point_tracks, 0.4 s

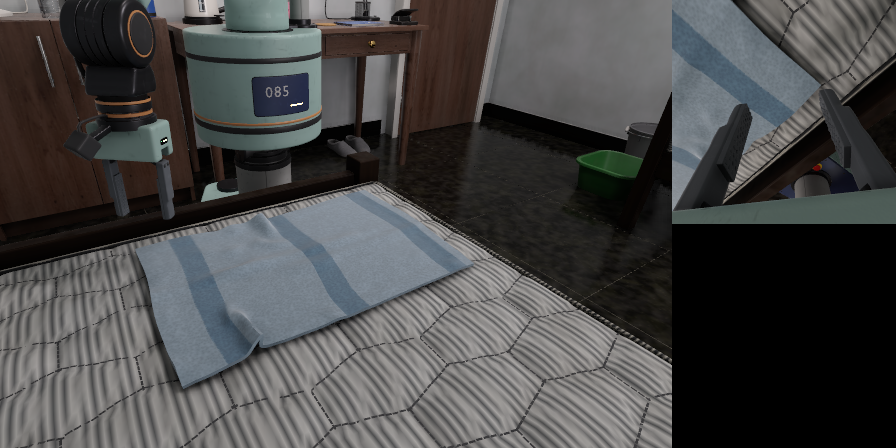R -269 -16 580, -3 90 44, -99 -7 8, 56. Camera 914, 2 -87 -50
0: (128.1, 127.0, 0.527)
1: (170.6, 213.8, 0.577)
2: (118.9, 210.1, 0.583)

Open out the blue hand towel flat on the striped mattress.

0: (132.1, 122.8, 0.551)
1: (173.0, 205.8, 0.603)
2: (127.7, 199.5, 0.618)
